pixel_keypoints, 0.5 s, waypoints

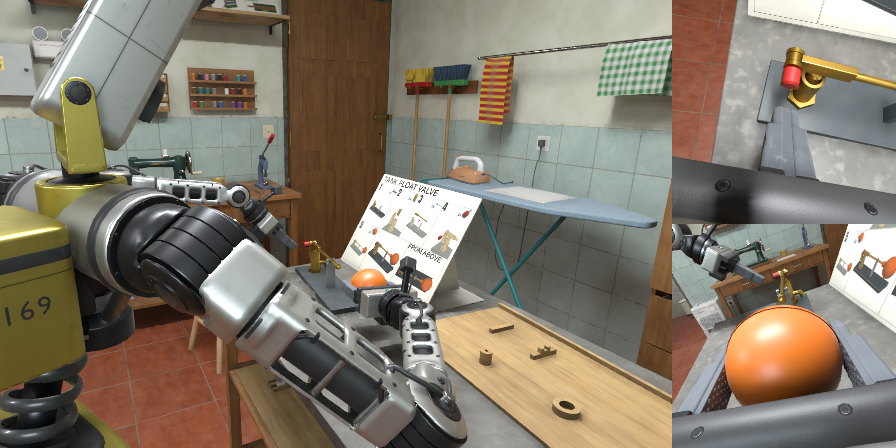R 62 131 965, -38 -19 91, 92 -1 38, 79. L -125 57 1252, 64 63 44, 37 25 -90, 0. Base. Camera 472, 1 -97 -26

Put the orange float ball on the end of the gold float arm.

R550625512505597512543587507 L424488500456531497454526503 B500500500
